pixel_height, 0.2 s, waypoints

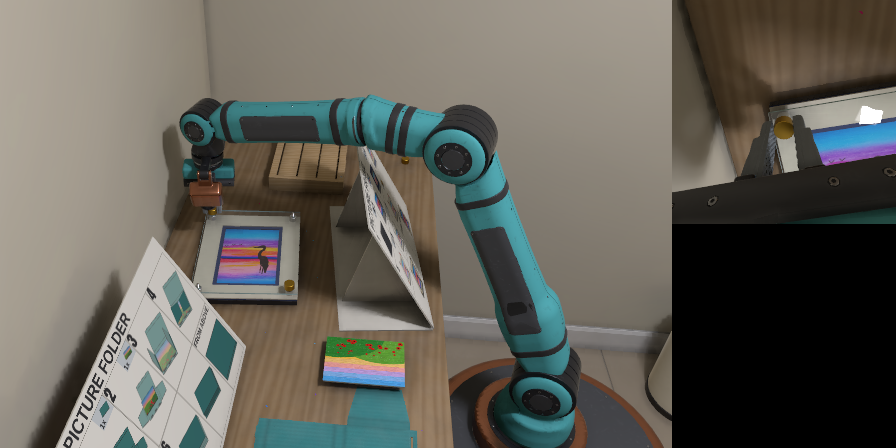R -249 945 1264, 0 100 0, 100 0 7, 21. Base. Camera 1001, 3 61 79, 100 -4 0

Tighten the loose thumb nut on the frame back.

R211207056500556500498 B500500500
